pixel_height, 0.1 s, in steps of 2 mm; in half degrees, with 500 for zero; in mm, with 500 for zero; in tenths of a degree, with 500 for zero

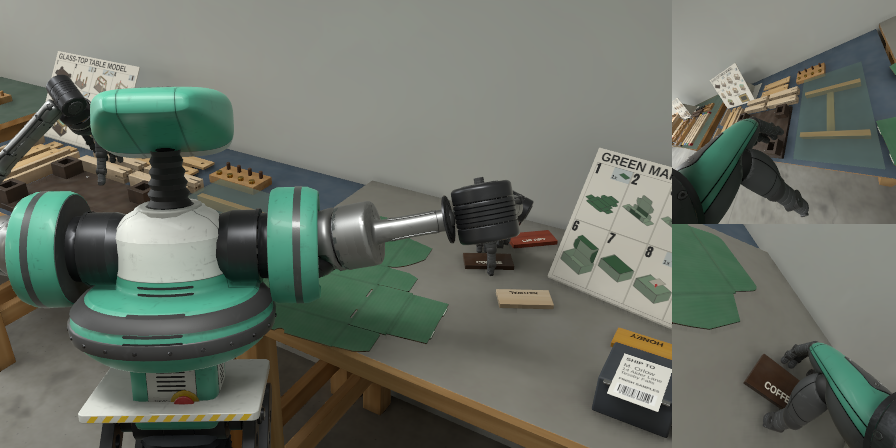R 330 815 1315, 0 100 1, 1 -1 100, 79, tips 15 0 124, 24 94 125, 6 94 125, -10 40 66, -22 39 60. L -498 578 1325, 0 100 0, 0 0 -100, 96, tips 15 12 123, 21 -106 124, 4 -106 125, -13 -107 122, -28 -104 102. Base. Camera 1629, -1 48 88, 100 2 0

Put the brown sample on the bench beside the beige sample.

R486258406500500500496t500503500i500497500m500497500r500500500l500500500 L109167525 B500500500
